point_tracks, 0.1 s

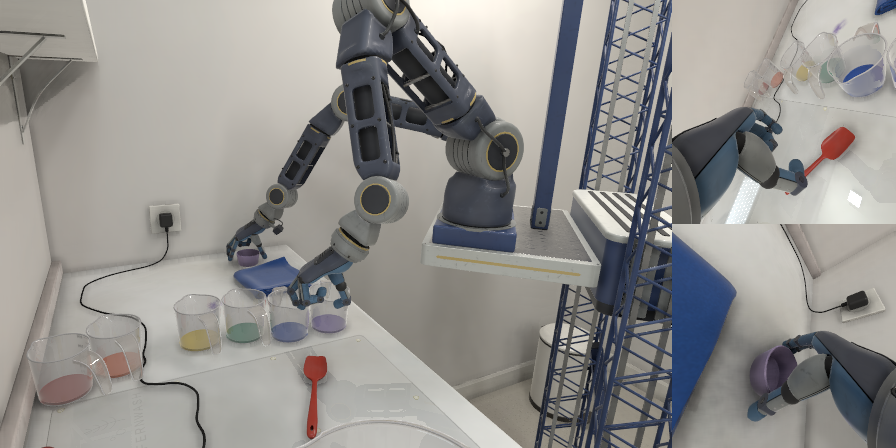R -264 96 1343, -4 90 44, -99 1 -11, 81, tips 13 -10 103, 20 89 104, 5 89 105, -8 34 55. L -27 145 765, 4 96 28, 100 -4 -1, 29, tips 13 -11 90, 13 -69 92, 5 -36 62, -9 -34 55. Camera 494, 2 -96 -28
0: (244.3, 218.9, 1.290)
1: (263.5, 254.9, 1.348)
2: (229.2, 255.6, 1.337)
3: (0.013, -0.010, 0.103)
4: (0.020, 0.089, 0.104)
5: (0.005, 0.089, 0.105)
6: (-0.008, 0.034, 0.055)
10: (315.6, 241.2, 0.732)
11: (333.7, 307.8, 0.765)
12: (304.8, 308.9, 0.765)
13: (0.013, -0.011, 0.090)
14: (0.013, -0.069, 0.092)
15: (0.005, -0.036, 0.062)
16: (-0.009, -0.034, 0.055)

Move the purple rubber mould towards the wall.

0: (244.3, 218.9, 1.290)
1: (260.4, 255.0, 1.347)
2: (232.3, 255.6, 1.338)
3: (0.013, 0.002, 0.104)
4: (0.020, 0.074, 0.105)
5: (0.005, 0.077, 0.105)
6: (-0.009, 0.034, 0.055)
10: (315.6, 241.3, 0.732)
11: (333.7, 307.9, 0.765)
12: (304.7, 308.9, 0.765)
14: (0.012, -0.069, 0.092)
